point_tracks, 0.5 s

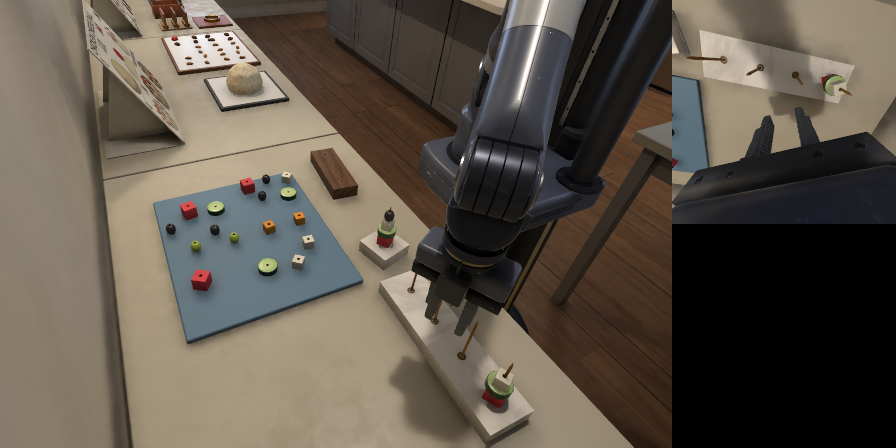R 148 124 552, -4 75 66, 81 41 -42, 33. Base. Camera 590, 5 -75 -66
0: (468.7, 253.2, 0.472)
1: (428.1, 306.2, 0.563)
2: (464.3, 326.1, 0.541)
base: (0.000, 0.000, 0.000)

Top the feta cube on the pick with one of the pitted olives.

0: (392.7, 223.7, 0.519)
1: (366.3, 276.9, 0.610)
2: (397.3, 294.2, 0.588)
